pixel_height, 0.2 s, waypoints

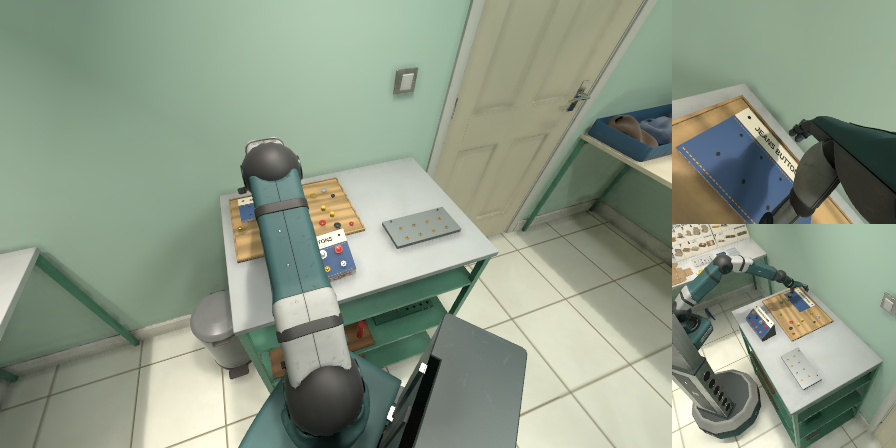R -244 692 804, 6 100 5, -40 -2 92, 96, tips 15 -25 115, 21 119 116, 4 120 117. Base. Head -60 46. Camera 748, 0 72 70, 100 0 0

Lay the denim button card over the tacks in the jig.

R264200039501498501500t500500500i500500499m500501500 B500500501 E501500
